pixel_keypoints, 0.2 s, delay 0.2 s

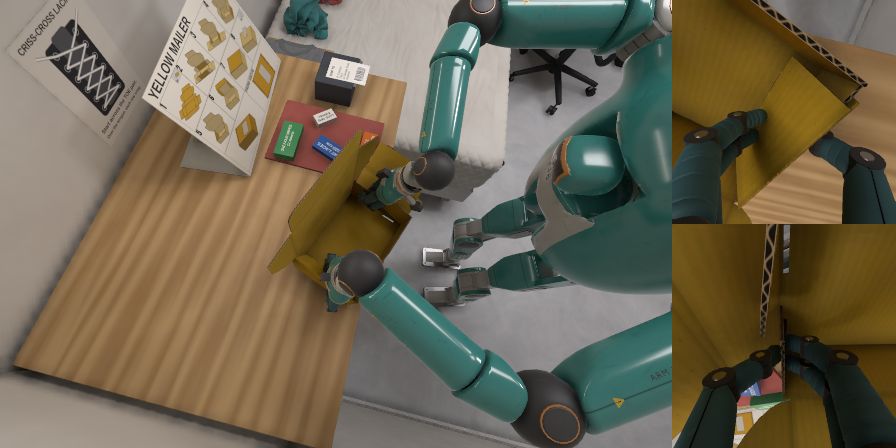R 81 -73 765, -42 10 90, -51 79 -33, 0, tips 0 -8 144, 12 6 146, -12 5 146. L -13 136 689, -22 26 94, -9 96 -28, 33, tips 0 21 143, 12 -25 147, -12 -33 147. Base. Camera 741, 5 -34 -94

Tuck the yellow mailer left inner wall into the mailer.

R558442514533453513529462513t500524486i500480490m500481490 L511581492502621484495568496t500519503i500488500m500496499 B500500500
